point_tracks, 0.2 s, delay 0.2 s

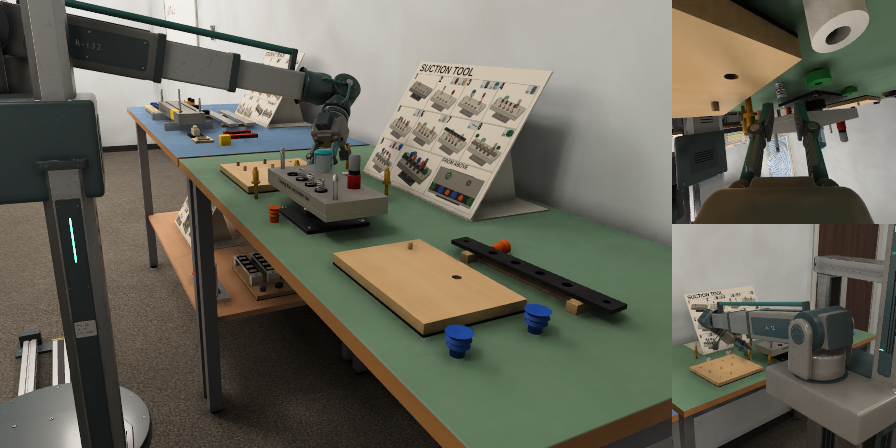R -38 -113 1164, -23 84 -49, 92 2 -40, 26. Base. Camera 1109, 2 -95 -32
0: (330.3, 127.6, 1.224)
1: (307.3, 170.3, 1.174)
2: (327.0, 169.8, 1.155)
base: (0.000, 0.000, 0.000)

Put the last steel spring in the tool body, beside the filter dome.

0: (327.1, 93.2, 1.174)
1: (313.1, 148.1, 1.169)
2: (321.6, 142.4, 1.127)
